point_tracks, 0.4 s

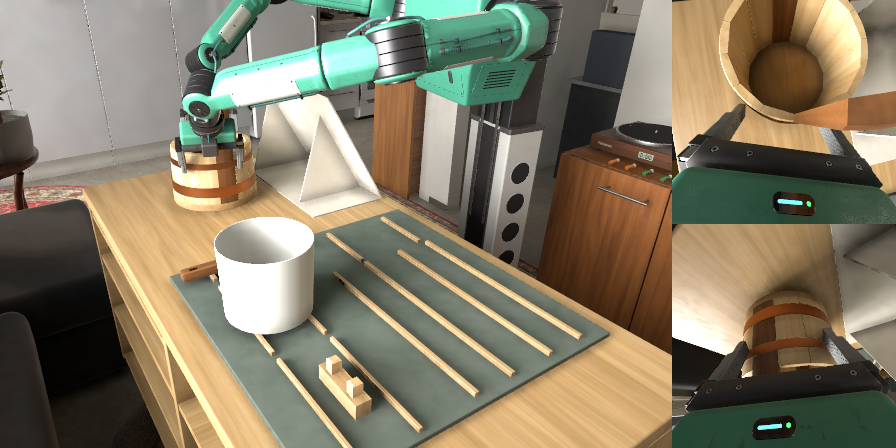R -315 -210 1364, 11 99 -5, 98 -10 19, 110. L -275 -132 1201, -11 55 83, 98 -10 20, 110. Base. Camera 541, 0 -89 -45
0: (205.7, 93.4, 1.371)
1: (183.9, 141.7, 1.352)
2: (236.4, 138.2, 1.377)
10: (206.7, 125.9, 1.102)
11: (240.7, 161.5, 1.214)
12: (181.1, 166.0, 1.188)
base: (0.000, 0.000, 0.000)

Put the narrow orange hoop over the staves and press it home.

0: (206.4, 93.3, 1.378)
1: (184.5, 141.1, 1.357)
2: (236.8, 137.7, 1.382)
10: (207.7, 129.4, 1.100)
11: (241.8, 164.3, 1.212)
12: (182.1, 168.6, 1.187)
